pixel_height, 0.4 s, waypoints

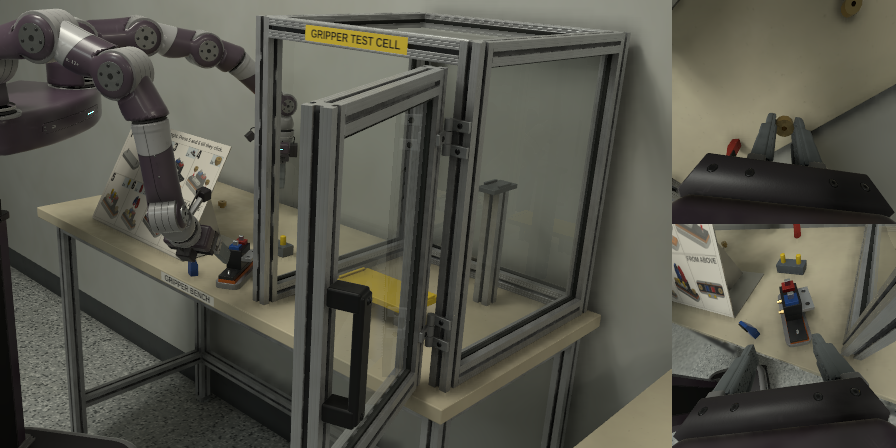R -251 613 1600, 21 62 76, 96 1 -27, 76. L -132 607 2168, -2 100 1, -1 -1 100, 24. Base. Camera 711, 1 32 95, 100 -4 0

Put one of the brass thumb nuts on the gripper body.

R224258076500494499499 L292186118500431499476 B500500500
